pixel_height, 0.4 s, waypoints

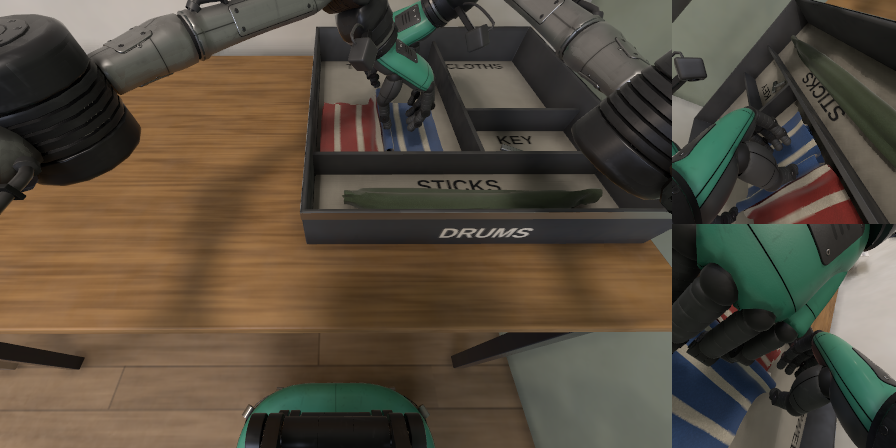R 106 297 559, 0 93 38, -100 4 -9, 28, tips 15 25 124, 21 68 125, 4 68 125, -12 69 122, -27 71 110. L 116 305 425, 0 100 9, -100 0 0, 27, tips 15 -26 125, 21 -68 125, 4 -68 125, -13 -68 122, -28 -71 110. Base. Head 0 43. Camera 390, 0 83 55, 100 0 0

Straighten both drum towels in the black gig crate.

R385080088500500501496t500503500i500497500m500497500r500497500l500498500 L396124080500500501496t500497500i500503500m500503500r500503500l500503500 B500500500
